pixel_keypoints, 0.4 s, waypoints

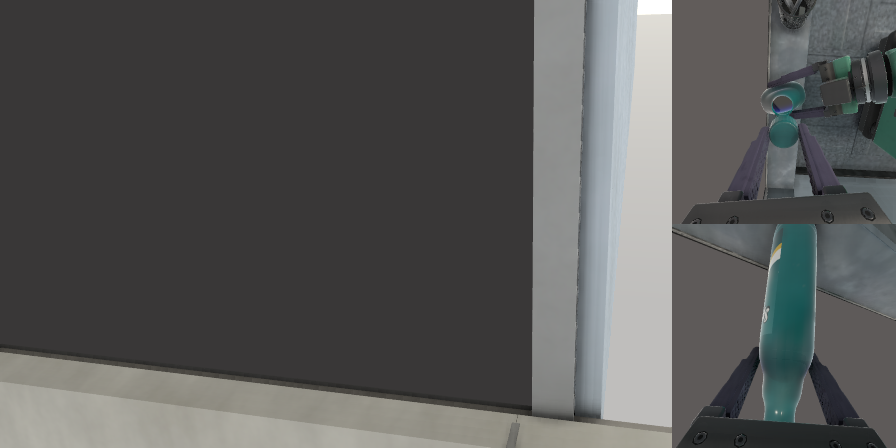R -4 173 1861, 10 79 -60, 99 -10 2, 61. L 12 67 1818, 8 92 39, 17 -40 90, 38. Camera 1185, -8 -92 -39

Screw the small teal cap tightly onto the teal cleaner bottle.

R492552500481622500514617500 L497468501504540498501556503
